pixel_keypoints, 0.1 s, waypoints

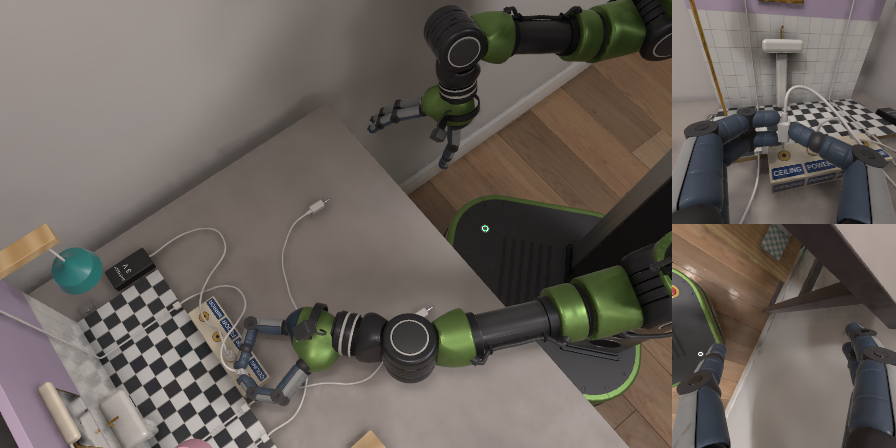R 133 -145 1083, -45 42 79, -86 -45 -25, 126, tips 0 -75 146, 12 74 147, -12 74 147. L -133 205 824, -90 44 -5, -42 -81 42, 8, tips 0 13 128, 12 -12 131, -12 -12 131. Camera 1684, -2 -38 -92

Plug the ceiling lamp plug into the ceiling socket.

R614318500607405500539347501 L481666500399715498404735502t500498499i500502498m500503499
